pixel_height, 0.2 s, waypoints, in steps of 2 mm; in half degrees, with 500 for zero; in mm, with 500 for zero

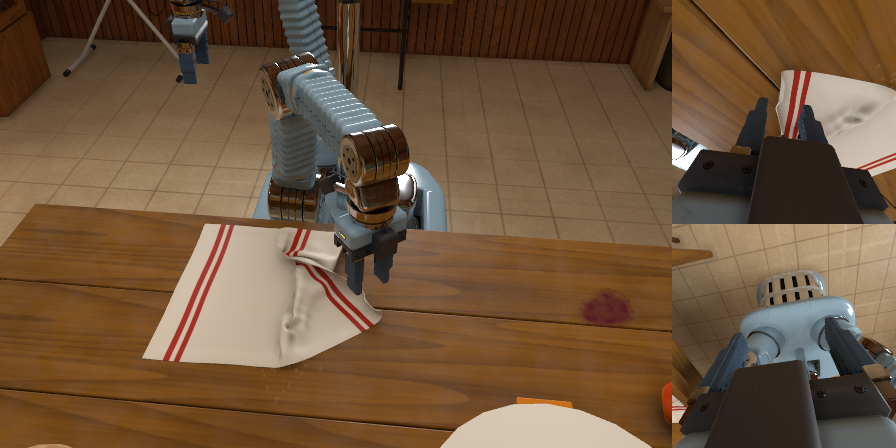R -312 603 1302, 0 100 0, 10 0 99, 94. L 53 659 683, 0 100 0, -85 0 -52, 39. Camera 1490, 0 63 78, 100 -1 0

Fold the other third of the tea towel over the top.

R196067443 L369292401500515500500
